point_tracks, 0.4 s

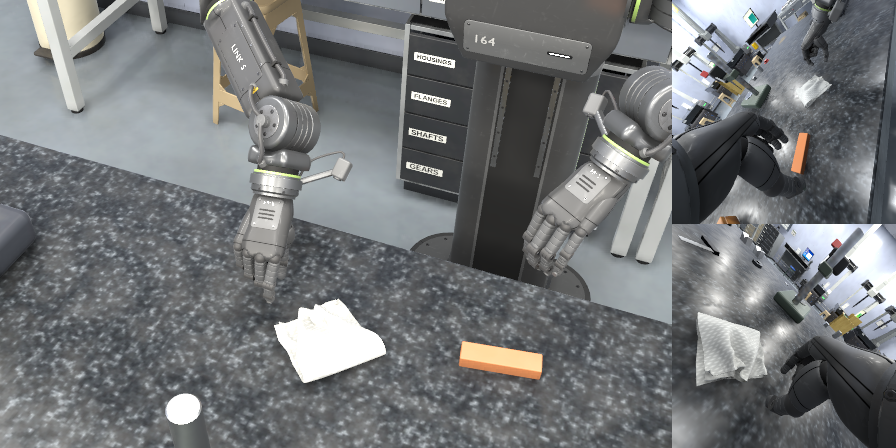R -77 77 1044, -1 79 62, -25 60 -76, 21, tips 12 16 105, 12 62 105, 5 36 62, -8 34 55, -18 33 50. L 259 27 960, 1 72 69, 85 -37 37, 49, tips 13 -8 104, 18 -70 105, 3 -70 105, -10 -70 102, -23 -72 92. Camera 836, 0 -72 -70
0: (271.2, 208.0, 0.970)
1: (279.6, 272.4, 1.059)
2: (270.0, 293.0, 1.028)
3: (0.012, 0.016, 0.105)
4: (0.012, 0.062, 0.105)
5: (0.005, 0.036, 0.062)
6: (-0.008, 0.034, 0.055)
7: (-0.018, 0.033, 0.050)
10: (574.4, 167.7, 0.877)
11: (576.0, 234.6, 0.973)
12: (532.2, 256.8, 0.947)
13: (0.013, -0.008, 0.104)
14: (0.018, -0.070, 0.105)
15: (0.003, -0.070, 0.105)
16: (-0.010, -0.070, 0.102)
17: (-0.023, -0.072, 0.092)

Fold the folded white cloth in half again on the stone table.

0: (290.5, 217.9, 0.957)
1: (300.5, 281.4, 1.047)
2: (281.6, 299.6, 1.021)
3: (0.013, 0.016, 0.104)
4: (0.013, 0.063, 0.105)
6: (-0.008, 0.034, 0.054)
7: (-0.017, 0.033, 0.049)
10: (574.3, 167.5, 0.877)
11: (576.1, 234.4, 0.973)
12: (532.1, 256.8, 0.947)
13: (0.013, -0.009, 0.104)
15: (0.003, -0.070, 0.106)
16: (-0.011, -0.070, 0.102)
